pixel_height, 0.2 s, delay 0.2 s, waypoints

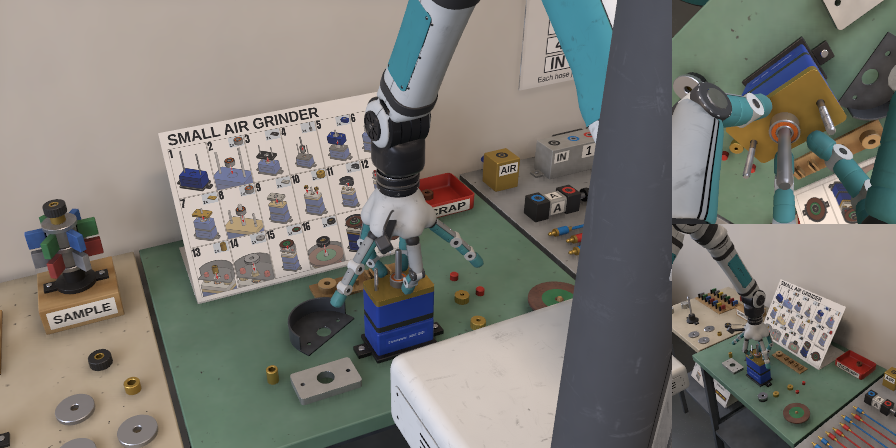R 61 642 884, 0 100 1, -36 -1 93, 41, tips 0 -29 147, 112 -37 130, 17 23 147, -17 23 147, -111 -36 130. Base. Camera 775, -3 53 85, 100 5 0

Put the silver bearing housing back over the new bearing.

R398255167499499500501t500500501i500500500m500501500r500500500l499500499 B500500500
